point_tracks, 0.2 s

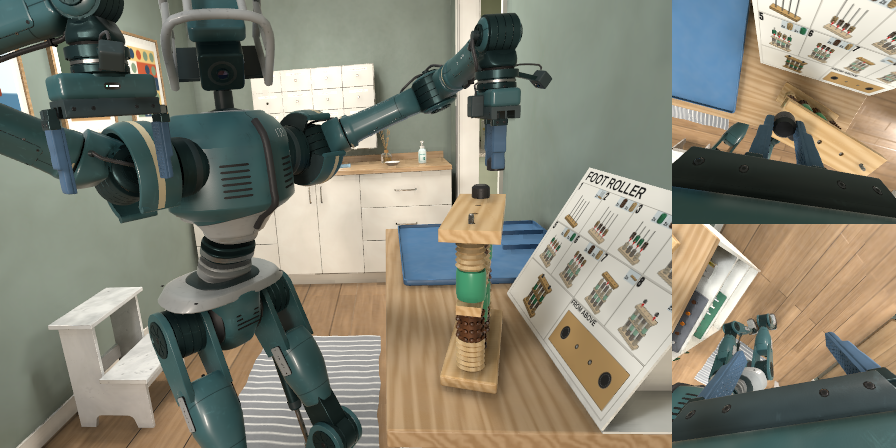R -271 -61 566, 7 97 25, -67 23 -71, 110. L 280 -112 793, 7 97 25, -4 25 -97, 28. Base. Camera 408, -7 -97 -25
0: (101.0, 75.0, 0.536)
1: (167.7, 167.7, 0.612)
2: (63.0, 183.3, 0.520)
10: (495.2, 88.8, 0.763)
11: (497.8, 161.2, 0.770)
12: (489.7, 158.0, 0.816)
base: (0.000, 0.000, 0.000)

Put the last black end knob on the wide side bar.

0: (101.1, 74.9, 0.536)
1: (167.9, 167.6, 0.612)
2: (63.2, 183.3, 0.520)
10: (490.3, 84.8, 0.725)
11: (491.6, 160.0, 0.745)
12: (486.0, 158.7, 0.765)
